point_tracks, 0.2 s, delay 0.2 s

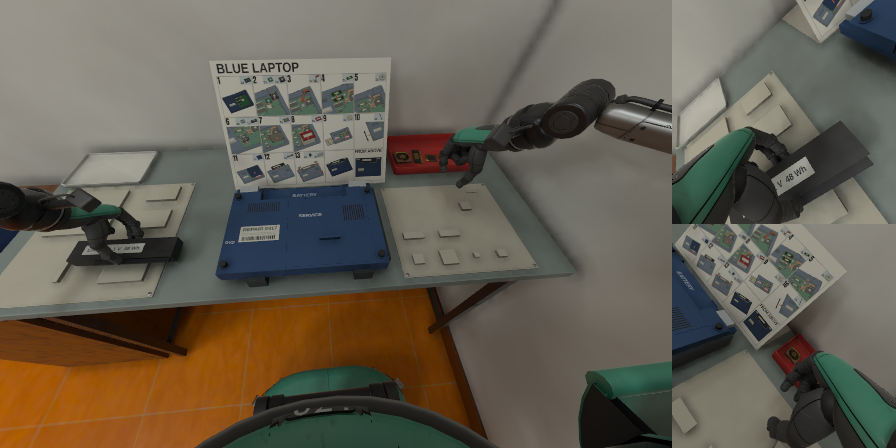R 256 -108 519, -2 59 81, -42 -74 53, 21, tips 14 22 124, 15 72 125, 7 44 74, -10 40 66, -22 39 59. L -449 52 504, 1 79 61, 7 61 -79, 45, tips 15 -16 124, 24 -76 125, 6 -77 125, -10 -40 61, -21 -40 55. Base. Head -6 46. Camera 453, 1 -60 -80
0: (479.3, 123.0, 0.422)
1: (457.9, 179.7, 0.509)
2: (445.1, 168.0, 0.530)
3: (0.014, 0.022, 0.124)
4: (0.015, 0.072, 0.125)
5: (0.007, 0.044, 0.074)
6: (-0.010, 0.040, 0.066)
7: (-0.022, 0.039, 0.059)
10: (88.0, 199.4, 0.430)
11: (114.5, 258.4, 0.478)
12: (133.8, 237.1, 0.530)
13: (0.015, -0.016, 0.124)
14: (0.024, -0.076, 0.125)
15: (0.006, -0.077, 0.125)
16: (-0.010, -0.040, 0.061)
17: (-0.021, -0.040, 0.055)
base: (0.000, 0.000, 0.000)
head: (-0.100, 0.798)

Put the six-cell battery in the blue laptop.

0: (479.4, 122.9, 0.422)
1: (457.9, 179.7, 0.508)
2: (445.1, 167.9, 0.530)
3: (0.015, 0.022, 0.124)
4: (0.015, 0.072, 0.126)
5: (0.006, 0.044, 0.075)
6: (-0.010, 0.040, 0.065)
7: (-0.021, 0.039, 0.059)
10: (77.4, 191.5, 0.412)
11: (108.7, 250.9, 0.466)
12: (124.8, 234.2, 0.506)
13: (0.019, -0.057, 0.111)
14: (0.022, -0.056, 0.121)
15: (0.006, -0.057, 0.119)
16: (-0.010, -0.041, 0.058)
17: (-0.021, -0.041, 0.052)
